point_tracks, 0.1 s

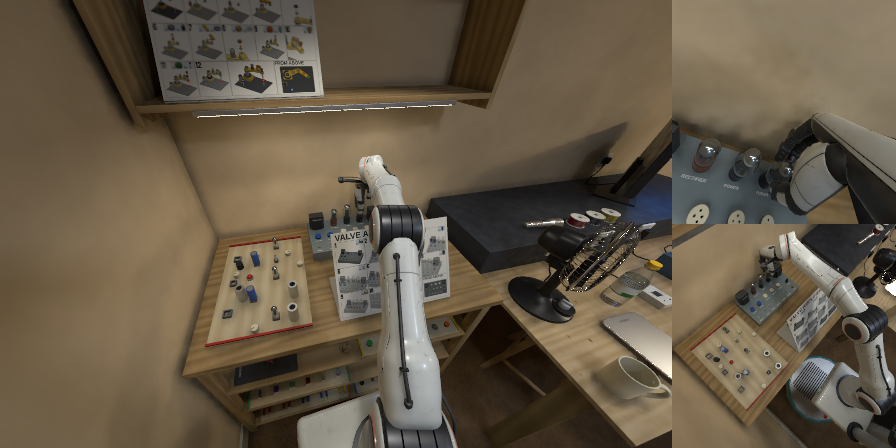R 116 -78 1078, 1 80 60, 4 -60 80, 32, tips 22 39 176, 34 92 178, 8 93 177, -14 61 79, -32 59 72. Base. Camera 1545, 0 -79 -61
0: (360.5, 184.3, 1.006)
1: (359.3, 209.8, 1.057)
2: (358.8, 203.9, 1.099)
3: (0.022, 0.039, 0.176)
4: (0.034, 0.092, 0.178)
5: (0.008, 0.093, 0.177)
6: (-0.014, 0.061, 0.079)
7: (-0.032, 0.059, 0.072)
base: (0.000, 0.000, 0.000)

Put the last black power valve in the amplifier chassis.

0: (360.7, 183.8, 1.005)
1: (359.4, 208.5, 1.062)
2: (359.0, 204.3, 1.092)
3: (0.023, 0.055, 0.172)
4: (0.033, 0.085, 0.176)
5: (0.008, 0.085, 0.175)
6: (-0.015, 0.062, 0.080)
7: (-0.031, 0.059, 0.072)
